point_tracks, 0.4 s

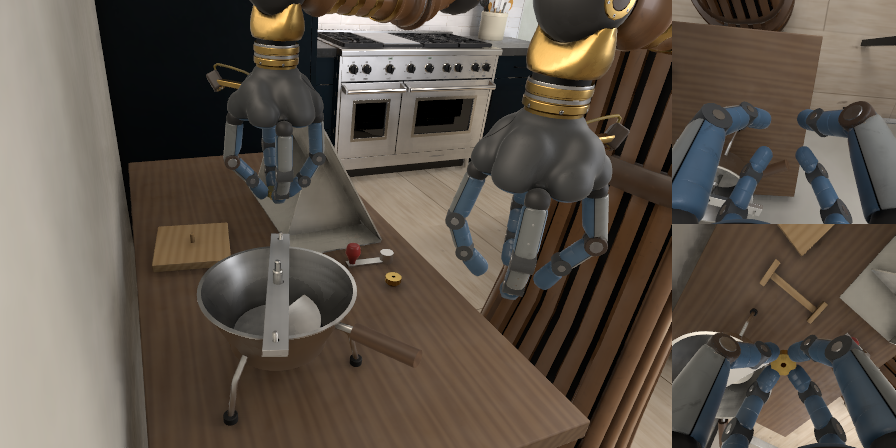R -91 -54 738, -6 88 47, 96 -8 27, 21, tips 0 -21 177, 20 0 176, 0 20 176, -20 0 176. L 200 49 554, -5 88 47, 95 19 -25, 49, tips 0 35 179, 34 0 179, 0 -34 179, -34 0 179. Camera 508, 6 -88 -47
0: (275.3, 108.6, 0.681)
1: (261.8, 187.9, 0.732)
2: (288.4, 186.3, 0.743)
3: (0.000, -0.021, 0.177)
4: (0.020, 0.000, 0.176)
5: (0.000, 0.020, 0.176)
6: (-0.020, 0.000, 0.176)
10: (536.8, 167.7, 0.497)
11: (543.0, 273.1, 0.545)
12: (479.4, 260.1, 0.562)
13: (0.000, 0.035, 0.179)
14: (0.034, 0.000, 0.179)
15: (0.000, -0.034, 0.179)
16: (-0.034, 0.000, 0.179)

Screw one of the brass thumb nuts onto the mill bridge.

0: (279.5, 116.8, 0.646)
1: (270.5, 199.5, 0.698)
2: (288.0, 197.9, 0.706)
3: (0.000, -0.007, 0.168)
4: (-0.003, 0.000, 0.162)
5: (0.000, -0.001, 0.163)
6: (0.002, 0.000, 0.163)
10: (536.7, 167.7, 0.497)
11: (542.9, 273.1, 0.545)
12: (479.4, 260.1, 0.562)
16: (-0.035, 0.000, 0.179)
